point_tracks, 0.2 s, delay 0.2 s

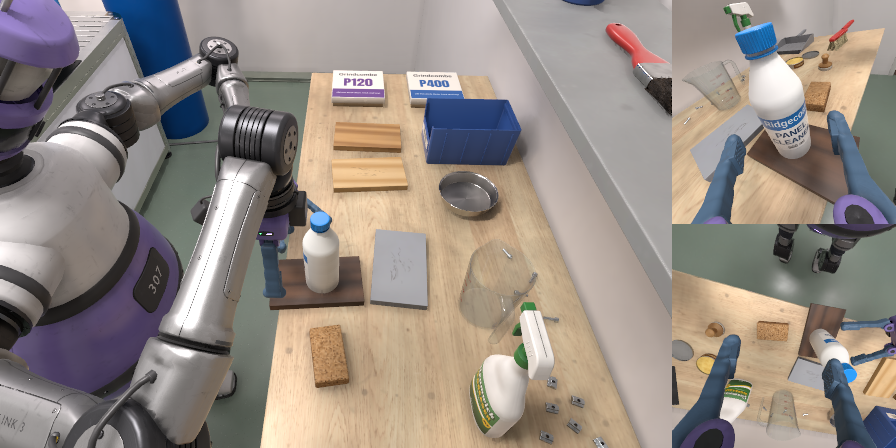R -83 48 605, 0 66 75, 3 -75 66, 100. L -65 19 857, 58 79 -21, -78 46 -41, 100. Camera 779, 0 -66 -75
0: (268.6, 197.5, 0.516)
1: (272.9, 291.1, 0.566)
2: (283.0, 225.0, 0.645)
10: (271.8, 187.3, 0.883)
11: (279.2, 246.0, 0.833)
12: (326.4, 218.7, 0.882)

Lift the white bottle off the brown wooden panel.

0: (268.7, 197.6, 0.515)
1: (272.9, 291.1, 0.565)
2: (283.0, 225.1, 0.645)
10: (278.5, 194.0, 0.871)
11: (286.3, 254.0, 0.821)
12: (333.8, 225.8, 0.870)
